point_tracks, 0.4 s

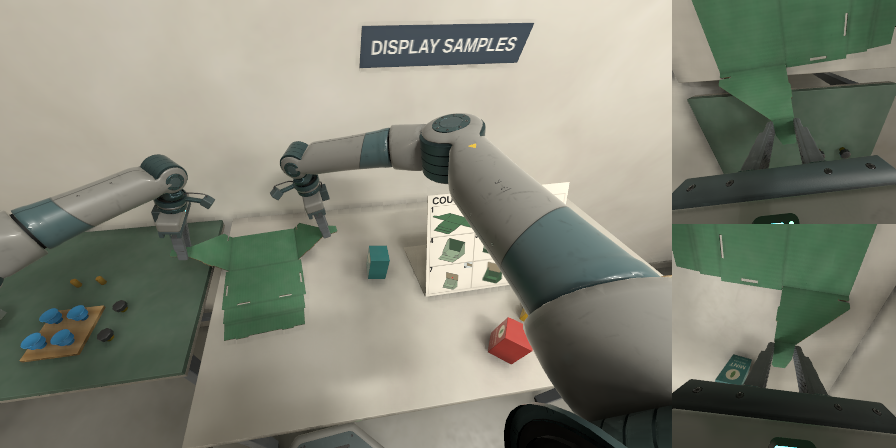R -35 15 795, 22 66 72, -21 -69 69, 36. L -441 75 732, -22 72 66, 21 69 -69, 36. Base. Head -11 45. Camera 680, 0 -71 -71
0: (313.2, 200.5, 0.709)
1: (325.6, 234.2, 0.776)
2: (322.5, 221.7, 0.815)
10: (175.5, 218.7, 0.653)
11: (181.5, 256.5, 0.712)
12: (185.5, 241.7, 0.751)
base: (0.000, 0.000, 0.000)
head: (-0.200, 0.780)

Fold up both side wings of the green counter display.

0: (321.6, 204.6, 0.727)
1: (331.2, 237.1, 0.796)
2: (328.1, 226.0, 0.831)
10: (169.7, 225.8, 0.665)
11: (178.4, 261.6, 0.728)
12: (182.1, 248.2, 0.763)
head: (-0.198, 0.779)
